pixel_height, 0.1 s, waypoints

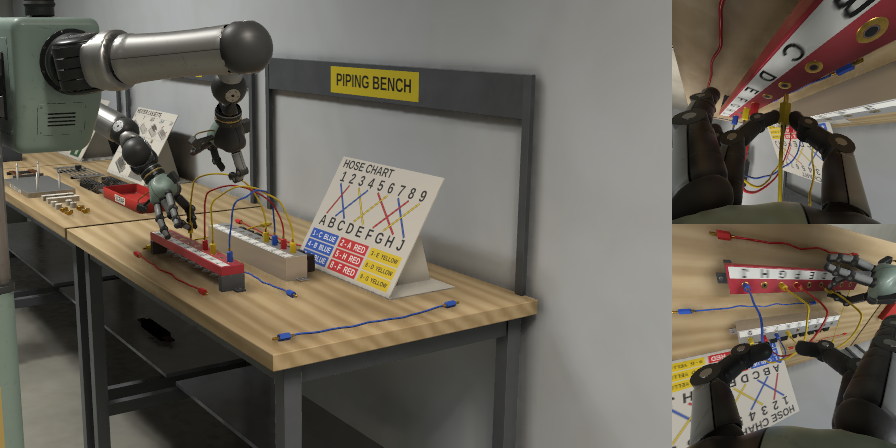R -251 340 2141, -9 89 46, -65 -40 65, 24, tips 0 -22 129, 23 102 129, 0 20 130, -23 101 130. L -373 500 2337, 60 75 -29, 40 3 91, 6, tips 0 13 144, 23 -77 145, 0 -11 146, -23 -84 143. Base. Camera 608, 0 21 98, 100 0 0

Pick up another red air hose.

R220206202481472485499t500501500i500500500m500500500r500502498 L188224105500500500494t500477487i500499500m500536477r500495497 B500500500
